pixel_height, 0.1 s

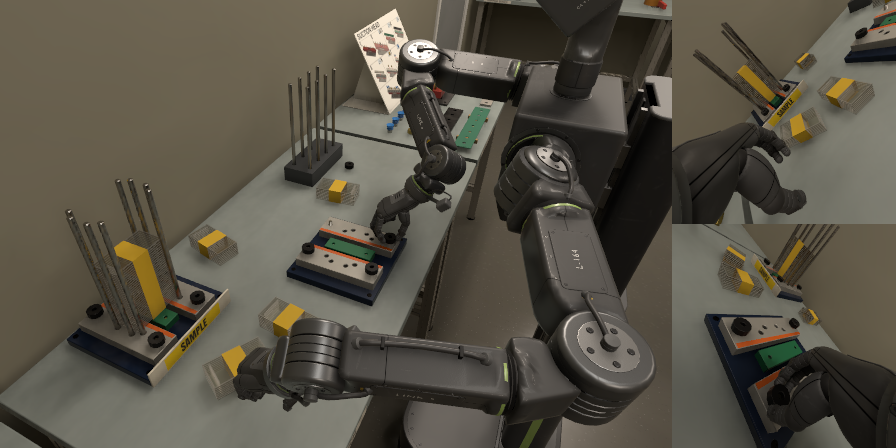R 125 637 784, 1 100 -1, -100 1 0, 20, tips 12 22 104, 21 55 105, 5 55 105, -8 36 47, -18 35 43. L -88 590 368, 0 100 0, 81 0 -59, 43, tips 13 -11 104, 20 -67 105, 5 -67 105, -8 -34 55, -18 -32 50. Base. Camera 691, 0 61 79, 100 -1 0

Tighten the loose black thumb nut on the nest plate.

R388235054502539500485t502517495i499493498m501494498r500500500l500500501 L271393101500500500499t500500500i500500500m500500500r500501499l500500500 B500500500
